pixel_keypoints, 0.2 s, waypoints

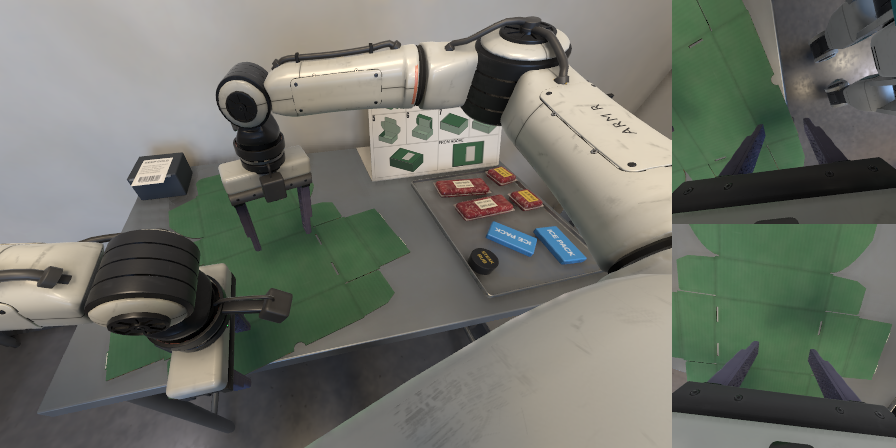R -105 20 511, 1 69 73, 91 -32 28, 90. L -145 198 402, -3 60 80, 20 78 -59, 70. Base. Head -27 47. Camera 492, 0 -68 -73

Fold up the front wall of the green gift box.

R435461582419539568469513568 L384661539409741532409649528 B500500500
